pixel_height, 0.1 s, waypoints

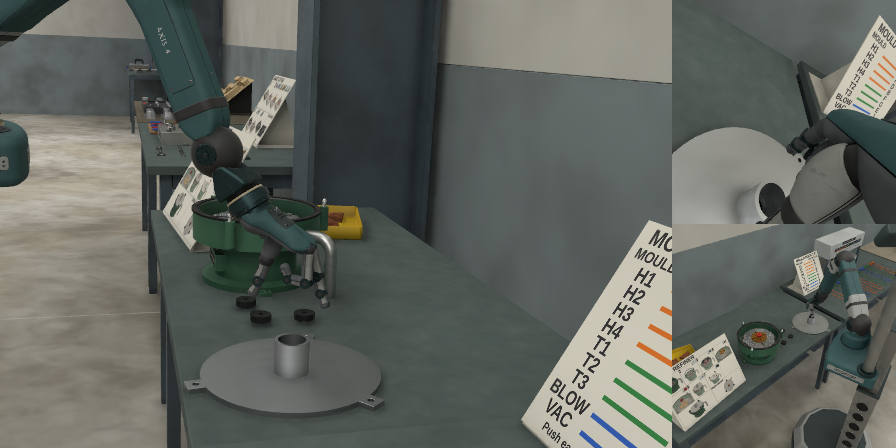R -54 366 1099, 0 100 1, 95 1 -31, 69, tips 15 -11 123, 15 103 125, 6 43 74. Base. Camera 482, 1 23 97, 100 -4 0

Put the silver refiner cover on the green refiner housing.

R291317091498504500501t500499500i500502499m500500500 B500500500
